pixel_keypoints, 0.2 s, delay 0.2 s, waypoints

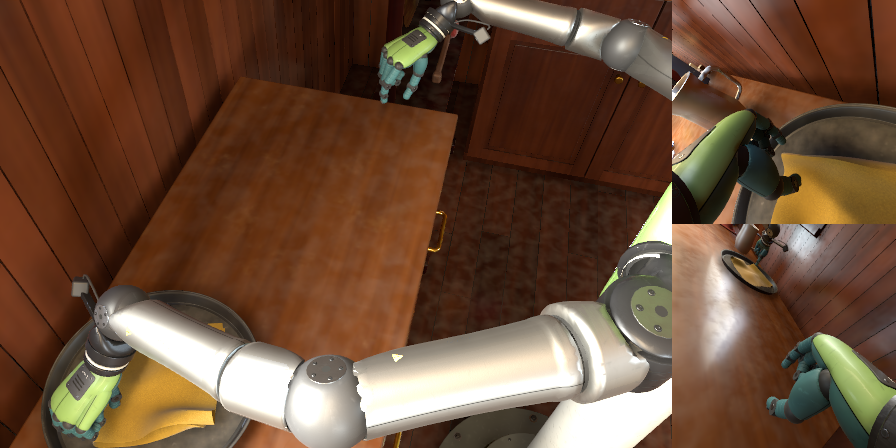R 125 -267 1225, -21 72 66, -81 25 -52, 29, tips 15 17 124, 15 78 125, 6 43 75, -10 40 66, -21 39 60. L -363 289 889, 0 64 77, 72 -54 44, 30, tips 15 -16 124, 15 -77 125, 6 -43 74, -10 -40 66, -21 -40 59. Camera 927, 0 -63 -78

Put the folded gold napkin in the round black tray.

R576227500t500500500i500501500m500500499r500500500l500500500 L222698448270738455236774451t500499500i500499500m500500500r500500499l500500499
